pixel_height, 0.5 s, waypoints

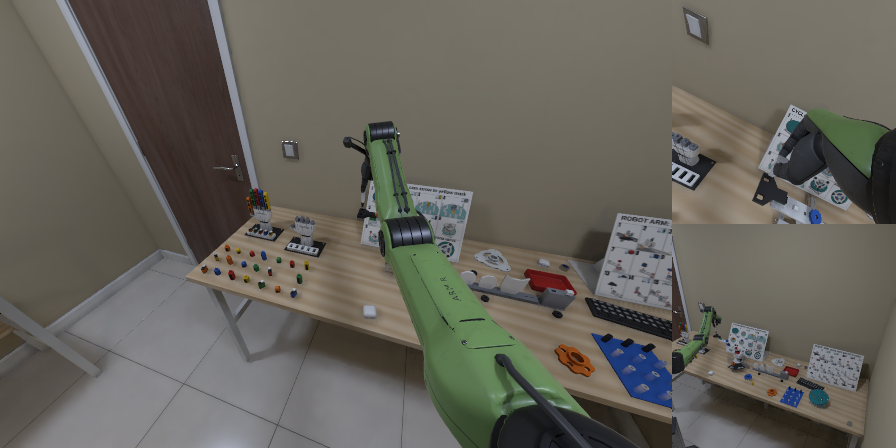R 97 336 698, -17 98 3, 32 3 95, 2, tips 16 35 124, 16 59 125, 7 45 63, -10 44 55. Base. Head -25 35. Camera 683, 0 57 82, 100 0 0

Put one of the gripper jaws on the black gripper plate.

R363190331500500500499t501511496i502489496r500500500 B500500500
